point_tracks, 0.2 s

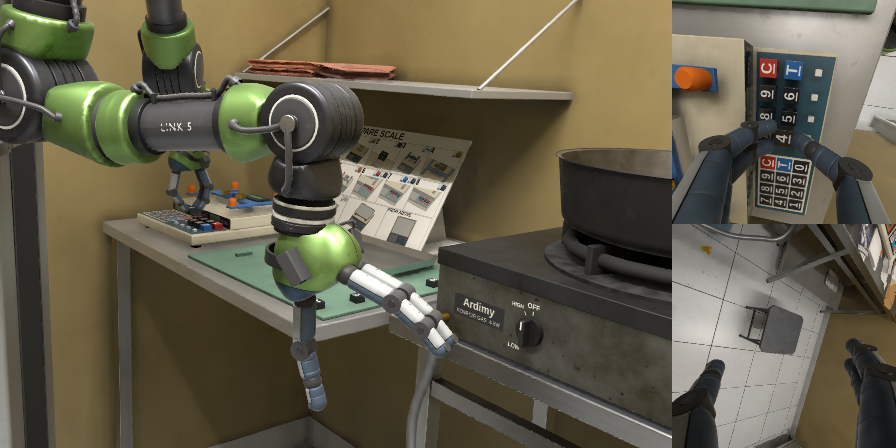R 35 134 671, 49 87 -7, 76 -46 -46, 126, tips 0 -75 146, 12 74 147, -12 74 147. L -344 -44 1713, 4 96 27, -77 20 -61, 15, tips 0 16 145, 12 -16 146, -12 -17 146. Base. Camera 423, 5 -98 -21
0: (310.2, 254.2, 0.679)
1: (314.8, 394.1, 0.705)
2: (437.4, 335.9, 0.637)
3: (0.000, -0.075, 0.146)
4: (0.012, 0.074, 0.147)
5: (-0.012, 0.074, 0.147)
10: (185.6, 154.6, 1.680)
11: (183.6, 205.8, 1.702)
12: (196.8, 203.0, 1.723)
13: (0.000, 0.016, 0.145)
14: (0.012, -0.016, 0.146)
15: (-0.012, -0.017, 0.146)
base: (0.000, 0.000, 0.000)

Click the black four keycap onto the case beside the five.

0: (310.4, 254.6, 0.679)
1: (315.1, 394.6, 0.704)
2: (437.6, 336.3, 0.636)
10: (182.2, 157.3, 1.696)
11: (182.3, 207.4, 1.722)
12: (189.8, 205.9, 1.735)
13: (0.000, 0.008, 0.142)
14: (0.012, -0.011, 0.144)
15: (-0.012, -0.011, 0.144)
